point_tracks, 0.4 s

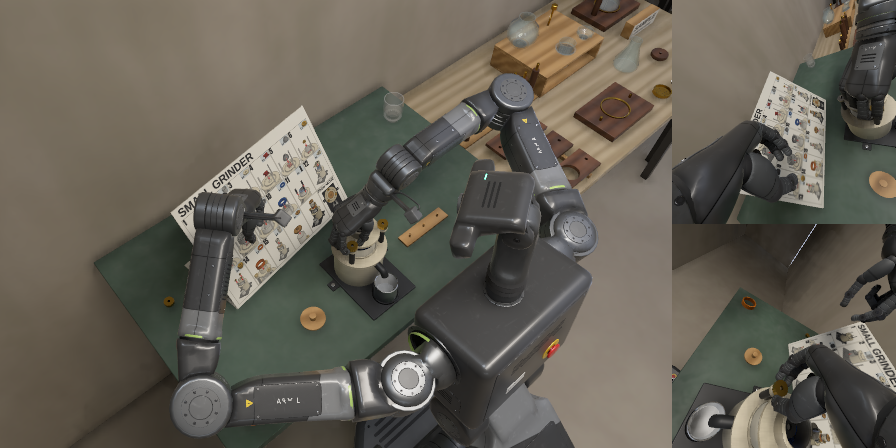R 37 45 1305, 1 57 82, -91 34 -23, 20, tips 15 30 125, 24 66 126, 6 64 126, -10 40 66, -21 40 59. L -167 11 1197, 1 57 82, -9 82 -57, 26, tips 16 -27 124, 24 -67 126, 6 -68 125, -10 -40 66, -22 -39 60. Base. Camera 2078, -1 -57 -82
0: (353.0, 211.5, 1.206)
1: (360.0, 240.3, 1.309)
2: (343.8, 246.6, 1.300)
3: (0.015, 0.030, 0.125)
4: (0.024, 0.066, 0.126)
5: (0.006, 0.064, 0.126)
6: (-0.010, 0.040, 0.066)
7: (-0.021, 0.040, 0.059)
10: (244.3, 192.0, 1.099)
11: (250.6, 237.9, 1.184)
12: (254.4, 219.2, 1.210)
13: (0.016, -0.027, 0.124)
14: (0.024, -0.067, 0.126)
15: (0.006, -0.068, 0.125)
16: (-0.010, -0.040, 0.066)
17: (-0.022, -0.039, 0.060)
base: (0.000, 0.000, 0.000)

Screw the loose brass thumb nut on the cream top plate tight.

0: (353.6, 211.7, 1.207)
1: (356.8, 242.0, 1.308)
2: (348.6, 245.1, 1.303)
3: (0.019, 0.068, 0.106)
4: (0.021, 0.044, 0.117)
5: (0.005, 0.045, 0.116)
6: (-0.010, 0.040, 0.062)
7: (-0.021, 0.040, 0.056)
10: (244.6, 191.9, 1.099)
11: (250.8, 237.8, 1.184)
12: (254.6, 219.1, 1.210)
13: (0.015, -0.026, 0.124)
16: (-0.010, -0.041, 0.065)
17: (-0.021, -0.039, 0.060)
